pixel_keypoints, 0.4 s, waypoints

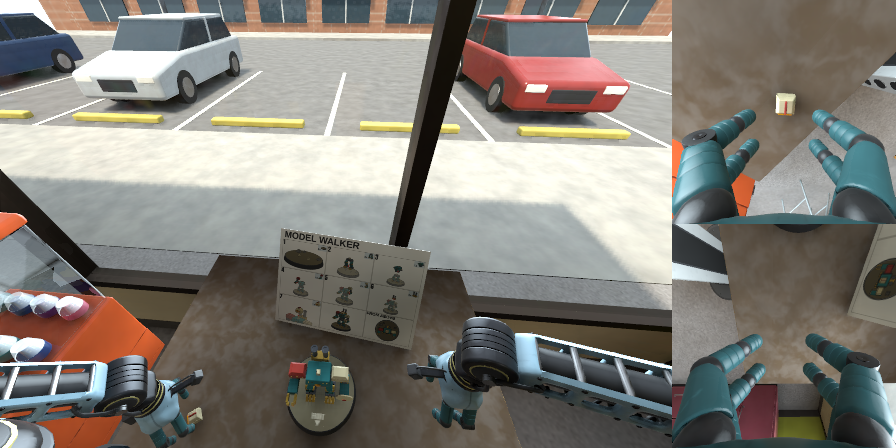R 214 341 497, 0 74 67, 8 -67 74, 44, tips 18 -30 131, 19 30 131, -19 30 131, -19 -30 131. L -357 434 564, 0 75 66, 55 56 -63, 58, tips 19 37 131, 19 -37 131, -19 -36 131, -19 37 131. Base. Head 11 42. Camera 1599, 0 -74 -67

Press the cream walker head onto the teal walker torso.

R627723500609780505603729496t500500500i500500500m500500500r500501500 L316764499343812502340762496t500500500i500499500m500500500r500500500 B500500500 E499500
